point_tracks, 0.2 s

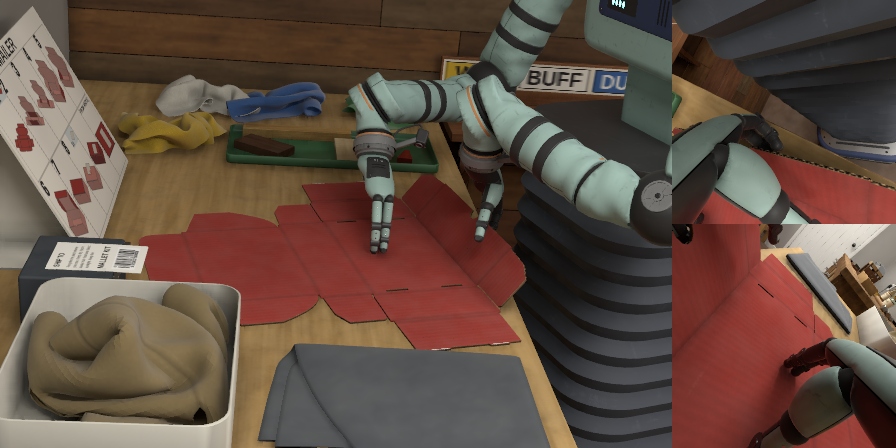R 63 14 1559, -8 92 38, 2 38 -92, 81, tips 13 -11 103, 18 89 104, 4 90 105. L 211 18 1491, -18 98 8, -28 2 -96, 78, tips 17 21 99, 20 -67 88, 4 -71 93. Base. Camera 645, 7 -91 -40
0: (384.5, 156.9, 1.514)
1: (375.0, 219.6, 1.606)
2: (379.2, 245.5, 1.513)
3: (0.013, -0.011, 0.103)
4: (0.018, 0.089, 0.104)
5: (0.004, 0.090, 0.105)
10: (496.5, 153.3, 1.482)
11: (476.0, 236.6, 1.444)
12: (485.6, 234.1, 1.538)
13: (0.017, 0.021, 0.099)
14: (0.020, -0.067, 0.088)
15: (0.004, -0.071, 0.093)
base: (0.000, 0.000, 0.000)

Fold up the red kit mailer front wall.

0: (384.0, 160.6, 1.515)
1: (374.9, 221.7, 1.609)
2: (379.0, 249.2, 1.517)
5: (0.004, 0.083, 0.107)
10: (490.1, 148.8, 1.476)
11: (469.3, 232.3, 1.439)
12: (479.2, 230.1, 1.532)
14: (0.020, -0.068, 0.089)
15: (0.004, -0.071, 0.094)
